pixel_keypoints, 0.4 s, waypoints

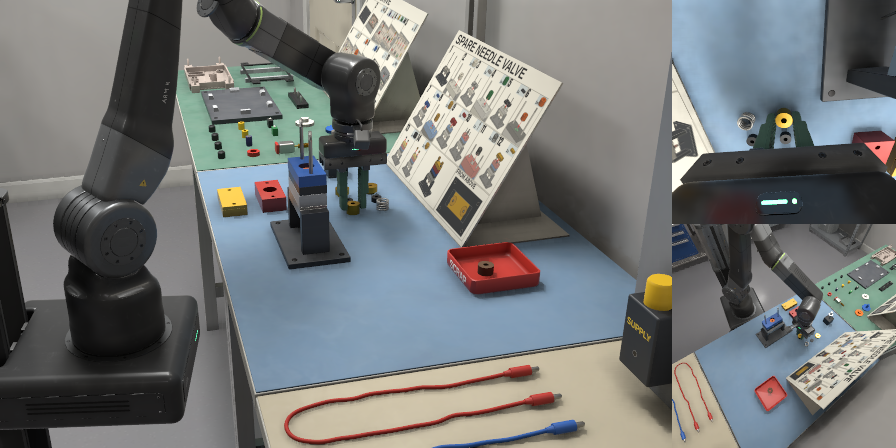R 30 -40 1489, 1 91 41, -97 11 -22, 23. Base. Camera 598, -1 -91 -41

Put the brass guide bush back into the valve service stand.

R513248454524351455503354455 B500500500
